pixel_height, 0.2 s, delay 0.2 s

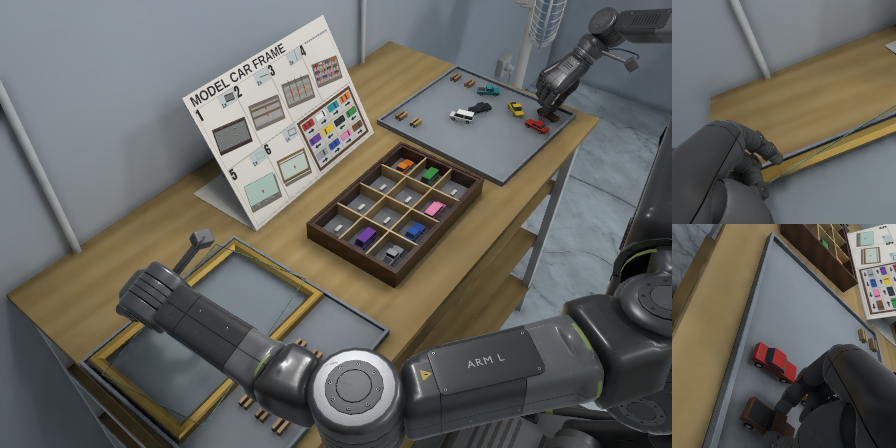R 519 839 1229, -9 99 15, -85 0 -53, 5, tips 15 33 124, 16 62 125, 6 43 72, -10 40 64, -21 40 57. L -280 772 581, 18 95 26, 82 0 -57, 55, tips 15 1 124, 15 -94 125, 6 -44 74, -10 -40 66, -22 -39 60. Base. Camera 868, -1 71 71, 100 1 0

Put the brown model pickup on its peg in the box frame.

R550102050500500500495t501514496i502487496m500500496r500500496l501500497 L171306096500500500499t500500500i500500500m500500499r500500500l500500500 B500500500
